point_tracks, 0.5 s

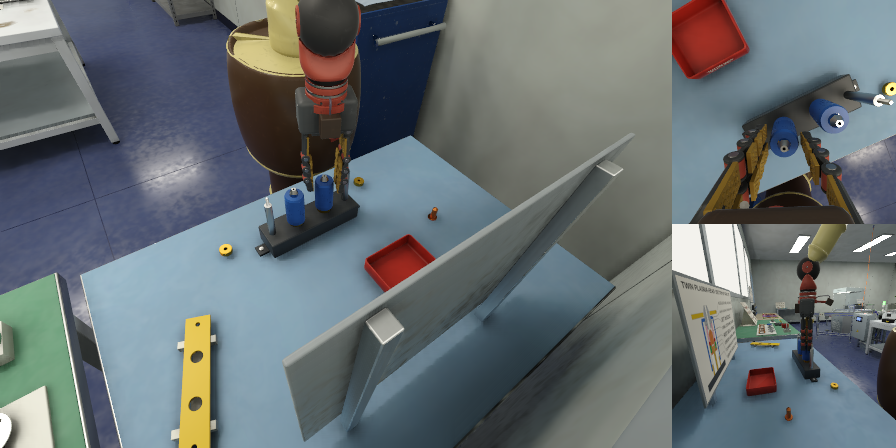R -22 -86 640, -4 64 77, -98 12 -15, 44. Camera 1377, 4 -64 -76
0: (324.6, 124.9, 0.548)
1: (339.6, 176.9, 0.645)
2: (307.1, 180.2, 0.635)

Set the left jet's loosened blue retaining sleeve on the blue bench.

0: (324.9, 124.8, 0.548)
1: (333.1, 188.2, 0.624)
2: (314.5, 169.3, 0.656)
